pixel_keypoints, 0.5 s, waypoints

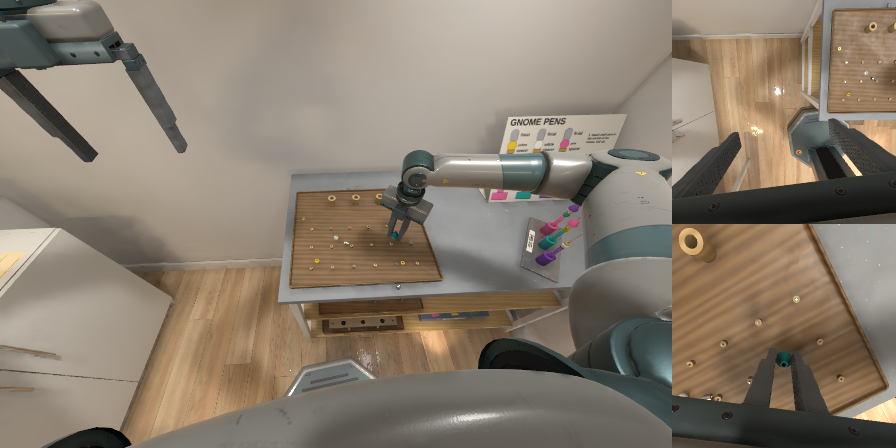R 192 34 726, 0 62 78, 80 47 -37, 22. L -327 -124 362, 0 62 79, 98 -14 11, 128. Base. Camera 1457, 0 -62 -79

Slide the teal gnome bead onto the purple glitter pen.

R648465377622503396632513393 L227252498 B500500500
